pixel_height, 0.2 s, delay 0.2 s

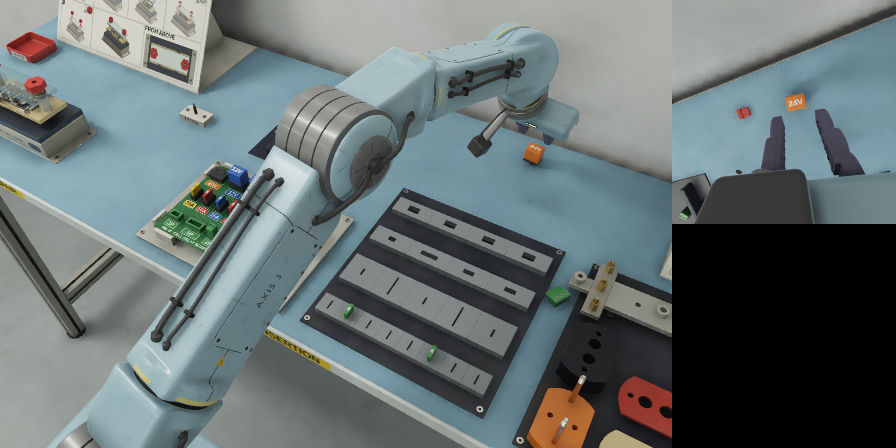R 274 624 756, 30 88 36, 76 0 -65, 32. Camera 703, -3 74 67, 100 5 0

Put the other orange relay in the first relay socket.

R526128076500499500500
